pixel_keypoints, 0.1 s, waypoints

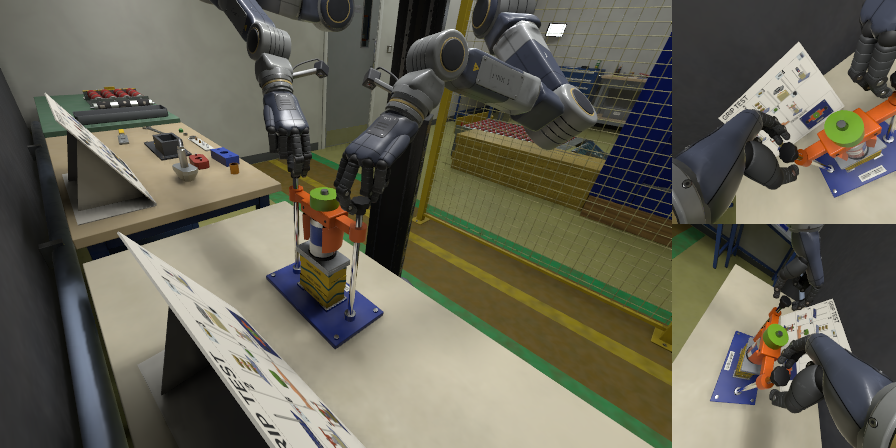R -83 -119 635, -5 85 52, 39 50 -77, 42, tips 14 18 125, 24 75 126, 7 75 125, -10 40 66, -22 39 59. L 42 -40 513, -5 85 52, 75 -30 58, 41, tips 16 -19 124, 23 -75 126, 6 -75 126, -10 -40 66, -22 -39 60. Base. Camera 517, 5 -86 -51

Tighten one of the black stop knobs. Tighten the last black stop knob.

R457318499447405490470418507t500500500i500501500m500500500r500500499l501500499 L531352504530450519517475486t500500500i501500500m500500500r500500500l501499499 B500500500
